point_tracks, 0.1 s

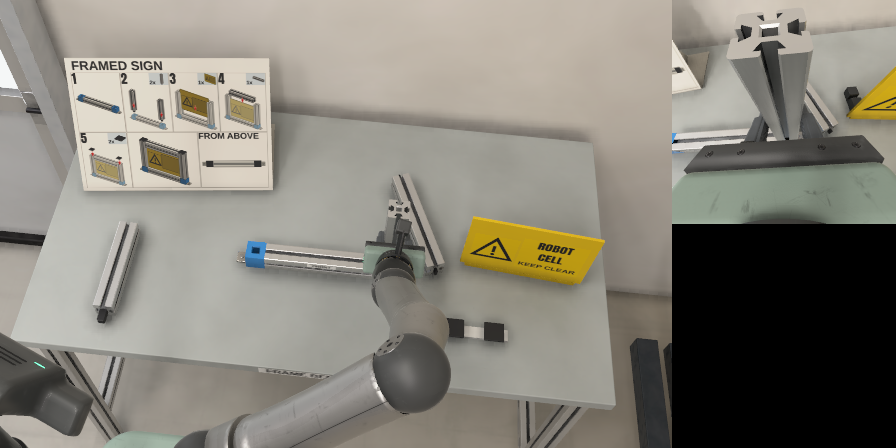R 114 30 1568, 7 -38 92, 99 10 -3, 40. Camera 1475, 2 -54 -84
0: (393.0, 264.1, 1.457)
1: (377.8, 236.7, 1.569)
2: (408.1, 239.8, 1.567)

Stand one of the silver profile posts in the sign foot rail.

0: (392.6, 265.6, 1.460)
1: (387.2, 239.1, 1.571)
2: (398.0, 240.2, 1.570)
